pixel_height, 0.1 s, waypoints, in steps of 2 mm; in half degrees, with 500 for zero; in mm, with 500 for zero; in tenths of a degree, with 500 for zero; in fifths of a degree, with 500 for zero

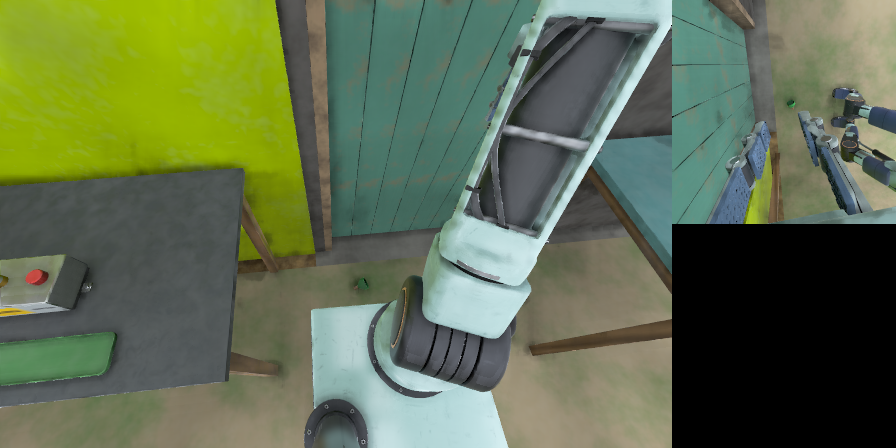R 383 438 532, 0 100 0, 30 0 -95, 40. Base. Head -5 60. Camera 1504, 0 87 50, 100 0 0

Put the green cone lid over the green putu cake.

R495126521500499500500 B499500500 E496500
